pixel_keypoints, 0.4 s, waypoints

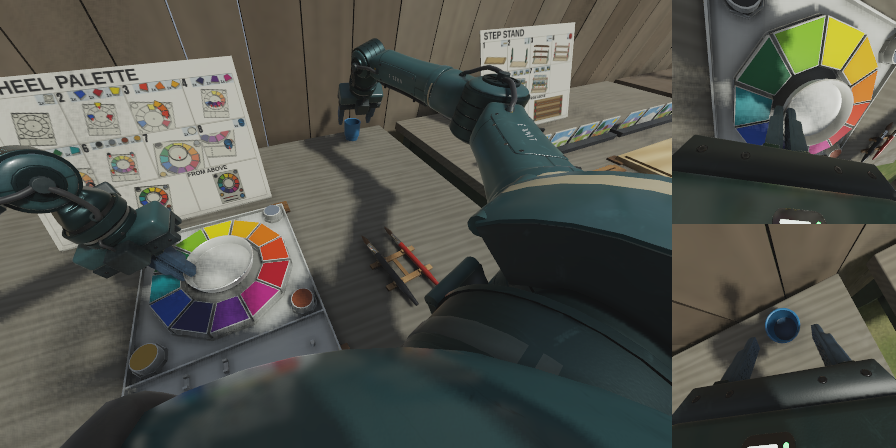R 56 -318 748, -8 22 97, 99 -11 11, 74. L -251 77 409, 27 59 76, 88 -47 5, 5. Base. Head -39 46. Camera 389, 0 -70 -72

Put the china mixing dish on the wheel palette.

R524298500 L282509511355565509345573509 B500500500 E501500
